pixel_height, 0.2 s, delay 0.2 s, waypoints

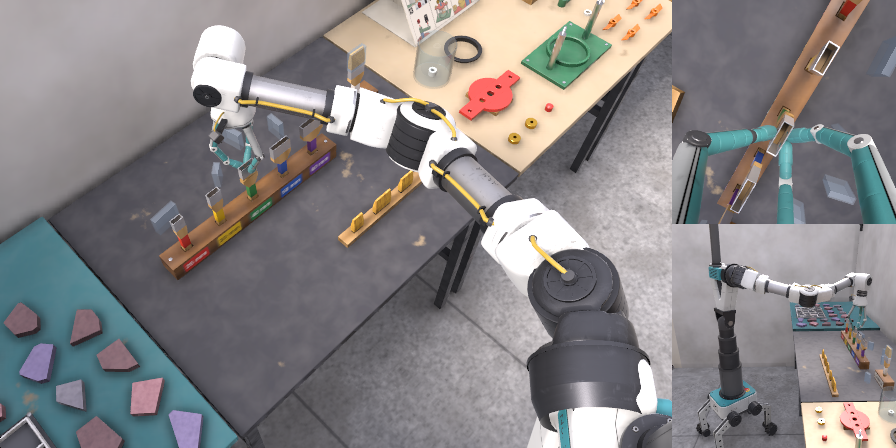R -186 1032 803, 3 100 -4, -70 5 71, 9, tips 0 -15 199, 7 5 198, -6 5 198. Base. Camera 1188, 0 84 54, 100 0 0

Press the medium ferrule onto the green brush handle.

R245165152503500502491t500515495i487491495m512489494 B500500500
